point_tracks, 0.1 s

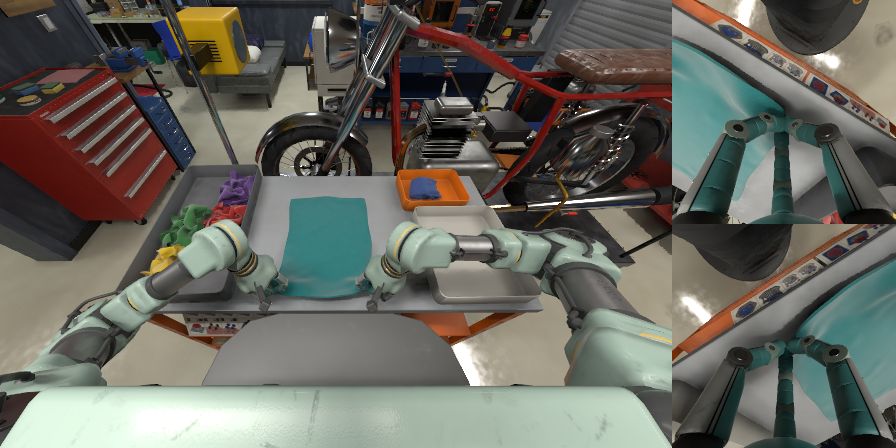R 94 170 599, -19 55 82, -50 -77 40, 4, tips 0 -6 146, 11 7 145, -9 8 146. L -162 172 600, 21 56 80, -51 76 -40, 0, tips 0 5 146, 7 0 141, -8 -8 145. Base. Head 0 52. Camera 1532, 0 -61 -79
0: (387.3, 269.8, 0.501)
1: (372.7, 290.7, 0.594)
2: (367.5, 282.6, 0.604)
3: (0.000, -0.006, 0.146)
4: (0.011, 0.007, 0.145)
5: (-0.009, 0.008, 0.146)
10: (252.0, 269.1, 0.504)
11: (272.2, 290.3, 0.596)
12: (276.8, 283.8, 0.604)
13: (0.000, 0.005, 0.146)
14: (0.007, 0.000, 0.141)
15: (-0.008, -0.008, 0.145)
base: (0.000, 0.000, 0.000)
head: (0.000, 0.907)

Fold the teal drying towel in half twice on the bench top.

0: (387.4, 269.7, 0.501)
1: (374.0, 292.7, 0.591)
2: (366.3, 280.5, 0.606)
3: (0.000, 0.015, 0.132)
4: (-0.013, -0.007, 0.128)
5: (0.017, -0.010, 0.126)
10: (251.7, 268.7, 0.504)
11: (270.6, 292.2, 0.593)
12: (278.3, 281.3, 0.606)
13: (0.000, -0.015, 0.133)
14: (-0.010, 0.006, 0.130)
15: (0.015, 0.009, 0.127)
head: (-0.001, 0.907)
